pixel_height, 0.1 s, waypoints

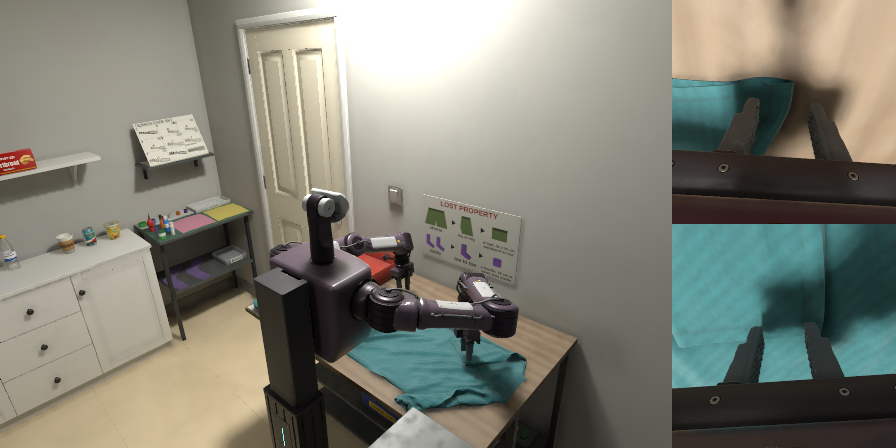R 395 1058 1271, 0 100 0, 12 0 -99, 36. L 236 1064 1724, 5 100 -5, 72 0 69, 44. Base. Camera 1100, -3 39 92, 100 7 0

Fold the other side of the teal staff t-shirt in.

R465354028500499500500 L403291022 B500500500
